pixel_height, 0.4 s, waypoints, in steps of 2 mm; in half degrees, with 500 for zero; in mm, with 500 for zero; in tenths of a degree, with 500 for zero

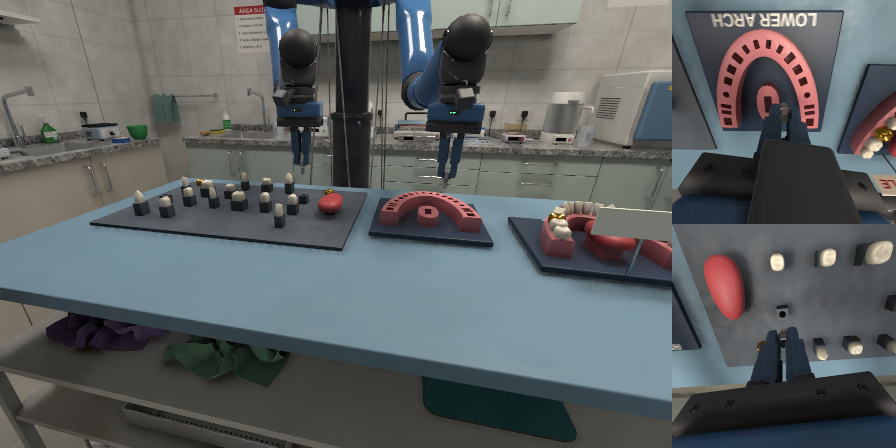R -79 136 725, 0 100 0, -99 0 12, 11. L 219 137 606, -1 100 0, 91 1 -41, 11. Base. Camera 1151, 0 38 92, 100 0 0

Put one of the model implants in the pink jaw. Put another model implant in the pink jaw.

R349157508500476499489 L466170507500482499489 B500500500
